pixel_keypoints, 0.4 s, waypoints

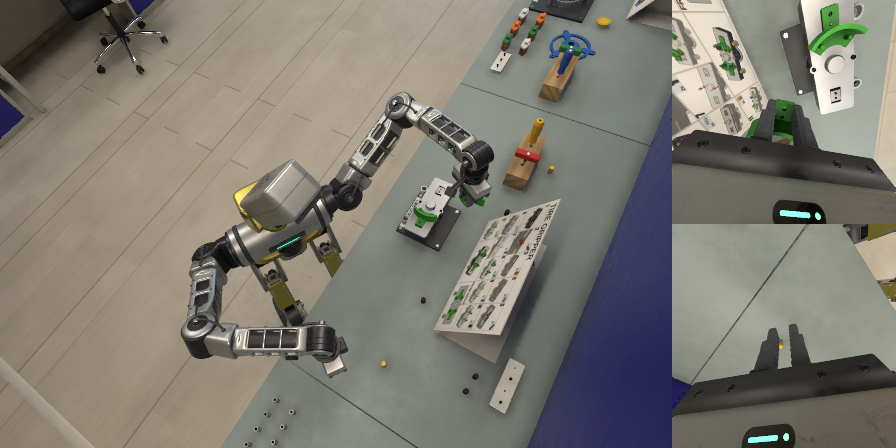R -5 353 1114, 14 46 88, -37 -79 48, 16. L 381 -73 1242, 13 46 88, -44 -77 47, 23. Base. Camera 1316, -13 -46 -88

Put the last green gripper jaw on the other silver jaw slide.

R490685500500708500495689500 L631423510622455504629461514 B500500500
